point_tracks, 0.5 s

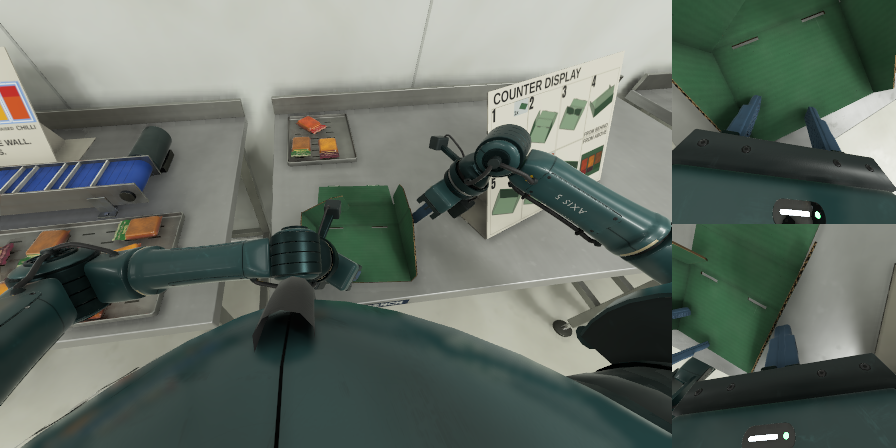R 174 -17 556, -34 43 84, 74 -43 52, 0. L 9 82 524, 29 20 94, 83 44 -35, 62. Base. Head -8 52. Camera 481, 0 -62 -79
0: (457.4, 183.6, 0.456)
1: (413.8, 217.1, 0.551)
2: (419.2, 213.2, 0.561)
10: (319.0, 259.5, 0.412)
11: (356.8, 274.2, 0.510)
12: (322.9, 253.8, 0.539)
base: (0.000, 0.000, 0.000)
head: (-0.141, 0.908)

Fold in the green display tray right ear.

0: (449.1, 170.9, 0.501)
1: (412.0, 208.6, 0.589)
2: (416.3, 204.8, 0.601)
10: (319.7, 261.8, 0.420)
11: (356.6, 277.2, 0.517)
12: (323.4, 256.6, 0.547)
